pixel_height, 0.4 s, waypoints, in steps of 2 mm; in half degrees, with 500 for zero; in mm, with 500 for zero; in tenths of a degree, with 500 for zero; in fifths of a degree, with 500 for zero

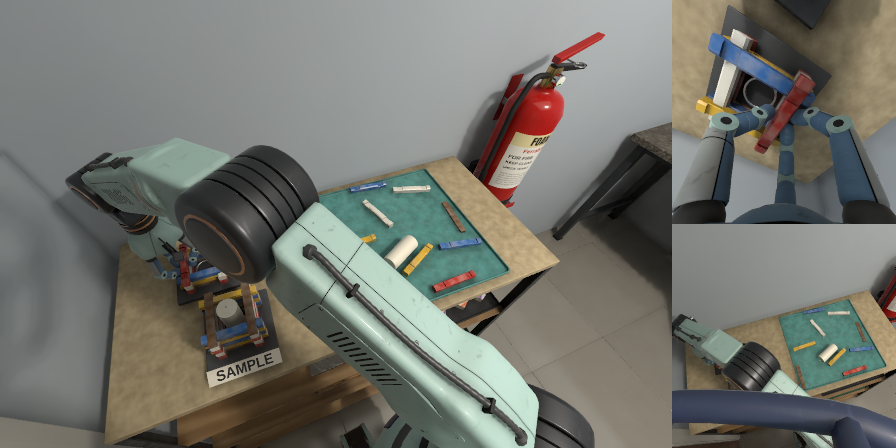R -347 579 355, 7 100 1, -93 7 -36, 17, tips 0 -20 147, 11 11 144, -10 10 145. Base. Head -22 51. Camera 1533, 0 77 63, 100 0 0

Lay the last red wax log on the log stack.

R178258489500501500510t500496499i506501501m492502501 B500500500 E500500
